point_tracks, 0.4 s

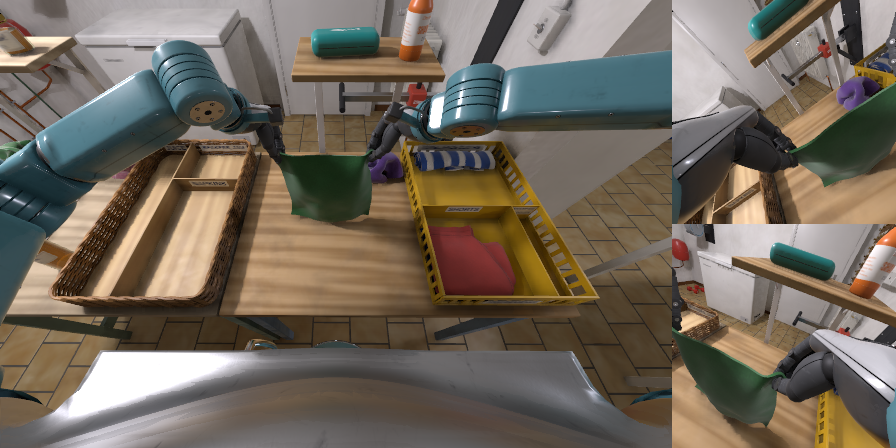R 80 -152 490, -42 49 77, 1 -84 54, 0, tips 15 41 123, 21 53 124, 4 56 125. L -128 -152 490, 15 53 83, 0 84 -54, 0, tips 16 -38 126, 24 -53 126, 5 -52 126. Base. Head 0 57. Camera 582, 0 -54 -84
0: (408.5, 105.0, 0.399)
1: (372.1, 156.9, 0.485)
2: (371.4, 150.8, 0.496)
3: (0.015, 0.041, 0.123)
4: (0.021, 0.053, 0.124)
5: (0.004, 0.056, 0.125)
10: (251.3, 99.0, 0.390)
11: (275.7, 156.7, 0.484)
12: (277.0, 150.6, 0.495)
13: (0.016, -0.038, 0.126)
14: (0.024, -0.053, 0.126)
15: (0.005, -0.052, 0.126)
base: (0.000, 0.000, 0.000)
head: (0.001, 1.000)

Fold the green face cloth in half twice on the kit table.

0: (408.5, 105.0, 0.398)
1: (372.1, 156.9, 0.485)
2: (371.4, 150.7, 0.496)
3: (0.017, 0.054, 0.117)
4: (0.020, 0.044, 0.120)
5: (0.005, 0.051, 0.123)
13: (0.017, -0.062, 0.116)
14: (0.020, -0.037, 0.119)
15: (0.005, -0.044, 0.122)
